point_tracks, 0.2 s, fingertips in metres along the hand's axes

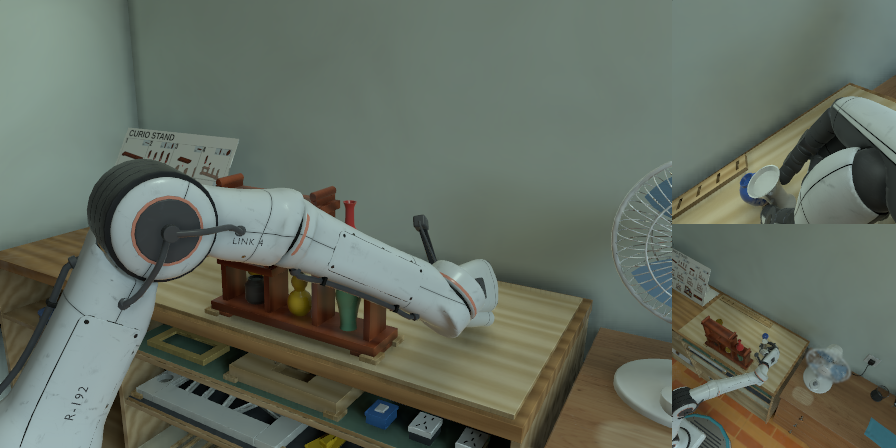R 176 110 1087, -35 17 92, 92 -10 37, 13, tips 21 42 176, 22 92 178, 9 62 104, -14 57 93, -30 55 84. Base. Camera 475, 0 -96 -28
0: (468.2, 277.7, 0.977)
1: (423.6, 284.7, 1.081)
2: (439.3, 282.2, 1.094)
3 thumb: (0.021, 0.042, 0.176)
4 index: (0.022, 0.092, 0.178)
5 middle: (0.009, 0.062, 0.104)
6 ring: (-0.014, 0.057, 0.093)
7 little: (-0.030, 0.055, 0.084)
base: (0.000, 0.000, 0.000)

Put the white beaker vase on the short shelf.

0: (468.1, 277.8, 0.977)
1: (424.4, 284.6, 1.082)
2: (438.3, 282.4, 1.093)
3 thumb: (0.021, 0.046, 0.176)
4 index: (0.022, 0.089, 0.178)
5 middle: (0.009, 0.062, 0.105)
6 ring: (-0.014, 0.057, 0.094)
7 little: (-0.030, 0.055, 0.085)
